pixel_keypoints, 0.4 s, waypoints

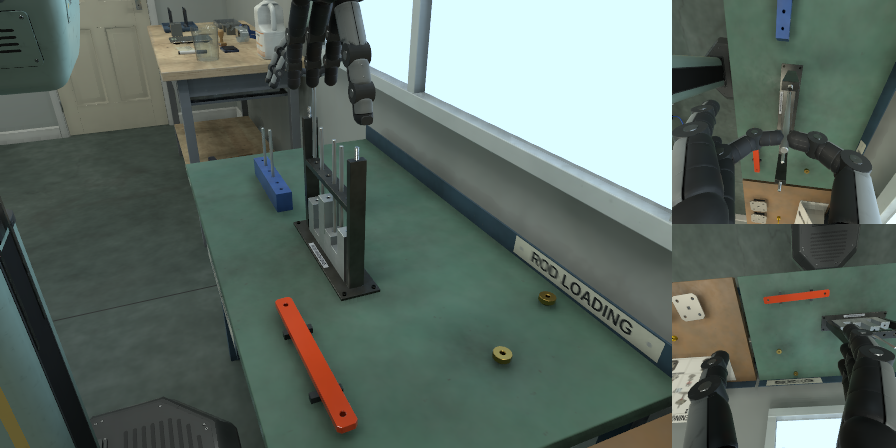R -2 -142 511, 1 87 49, -36 -46 81, 126, tips 0 -75 145, 23 74 147, 0 74 147, -23 74 147. L -45 -281 937, -6 88 47, 93 -13 34, 2, tips 0 12 129, 23 -79 145, 0 -8 130, -23 -83 144. Base. Camera 570, -1 -87 -49

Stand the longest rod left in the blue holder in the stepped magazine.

R497120499525324499476275499t500500500i500500500m500500500r500500500 L479185498480285497473286499t500484489i500500500m500525481r500500500 B500501500
